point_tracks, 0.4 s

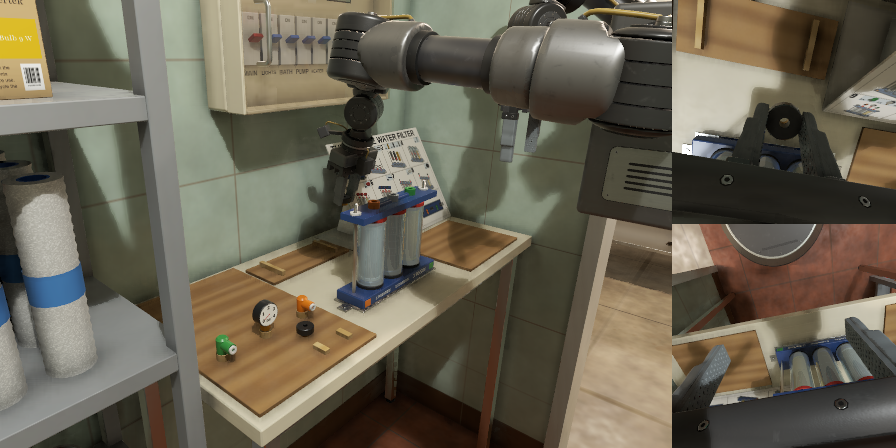R 335 -135 877, -1 94 34, -64 25 -73, 110. L 19 -61 1101, -19 85 49, 68 -24 69, 30. Base. Camera 481, 1 -94 -34
0: (527.8, 80.7, 0.836)
1: (530.5, 144.3, 0.924)
2: (504.7, 154.4, 0.830)
10: (354.3, 148.2, 1.042)
11: (350.5, 194.4, 1.118)
12: (336.0, 198.8, 1.084)
base: (0.000, 0.000, 0.000)

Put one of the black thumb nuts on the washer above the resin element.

0: (527.9, 80.7, 0.836)
1: (530.5, 144.2, 0.924)
2: (504.7, 154.3, 0.830)
10: (396.1, 122.5, 1.027)
11: (388.5, 171.8, 1.099)
12: (377.4, 174.8, 1.071)
